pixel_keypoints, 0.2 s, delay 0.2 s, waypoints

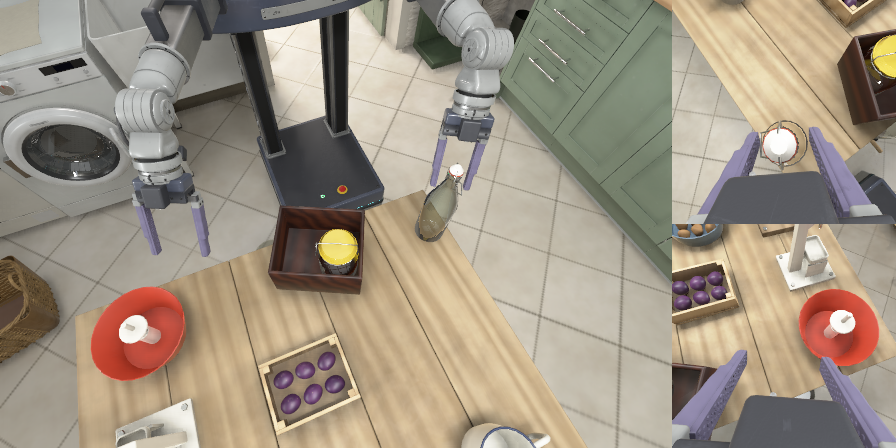R -281 44 612, -1 88 48, -100 -3 4, 80. L 231 -85 682, -5 82 57, -99 -13 10, 54. Camera 785, -2 -48 -88

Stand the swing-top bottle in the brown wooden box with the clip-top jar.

R329442499372536500318533500 L631335500597424485634431484
